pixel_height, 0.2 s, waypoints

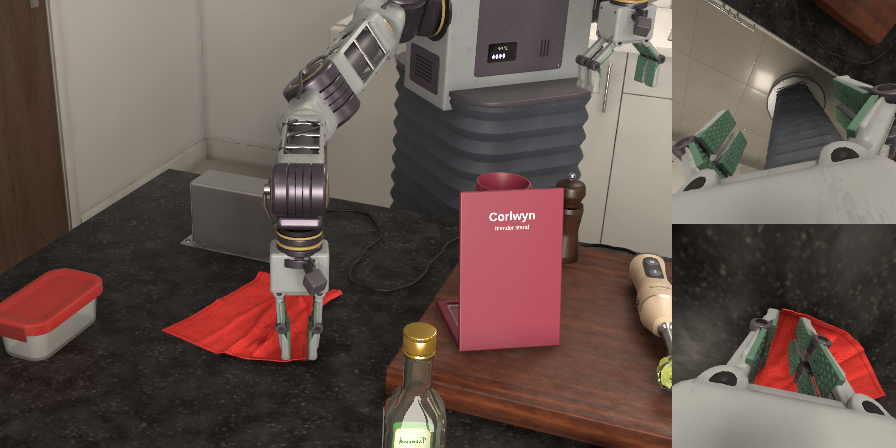R -38 740 1220, 0 100 -5, -100 0 -4, 24. L 506 490 1686, 0 100 0, -92 0 -39, 112. Camera 761, 1 41 91, 100 -2 0

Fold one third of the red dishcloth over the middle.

R298341020500500499500 L616086270
